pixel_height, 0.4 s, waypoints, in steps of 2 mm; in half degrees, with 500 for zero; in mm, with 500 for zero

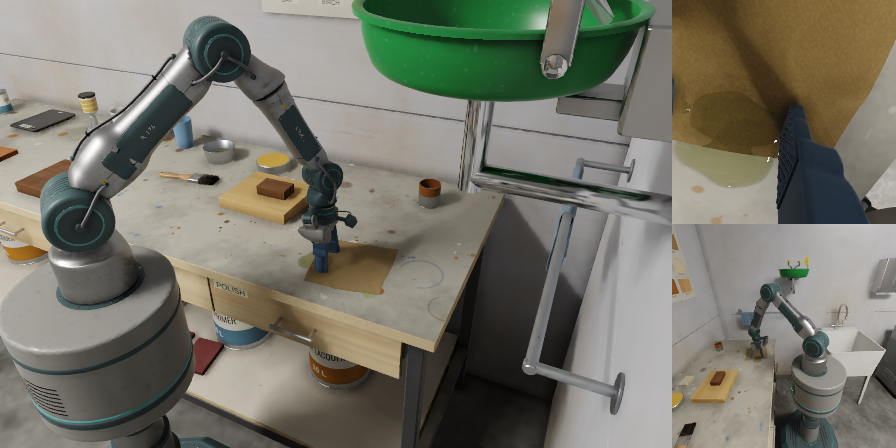R -55 794 1054, -4 99 -12, -32 -13 -94, 75. Camera 1668, -1 53 85, 100 2 0

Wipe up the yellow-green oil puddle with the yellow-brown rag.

R316260434499504501499
